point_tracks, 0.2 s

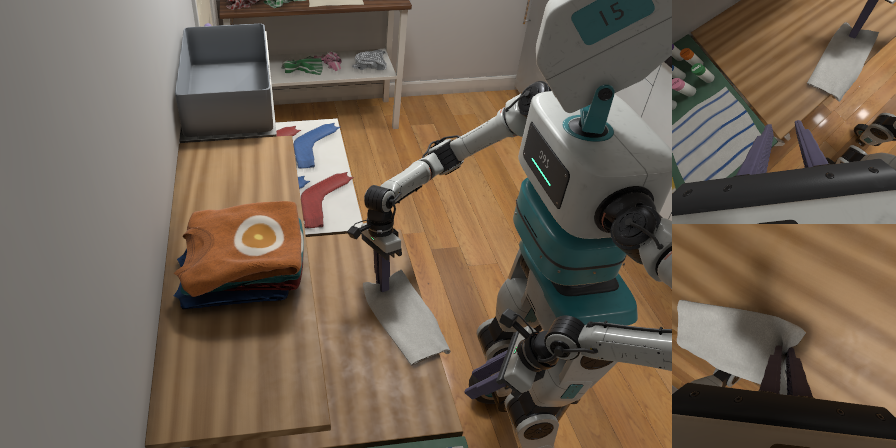R 126 164 1667, 7 88 48, -45 -40 80, 9. L 291 330 1283, -45 50 74, 45 -59 67, 40. Base. Camera 2006, 0 -75 -66
0: (380.3, 245.6, 1.610)
1: (384.5, 286.5, 1.655)
2: (379.0, 281.3, 1.678)
10: (513.5, 362.8, 1.195)
11: (479.3, 371.3, 1.304)
12: (470.8, 393.3, 1.263)
base: (0.000, 0.000, 0.000)

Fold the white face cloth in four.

0: (377.0, 241.7, 1.617)
1: (380.5, 282.2, 1.664)
2: (375.6, 277.7, 1.685)
10: (513.5, 362.9, 1.195)
11: (479.3, 371.4, 1.304)
12: (470.8, 393.4, 1.263)
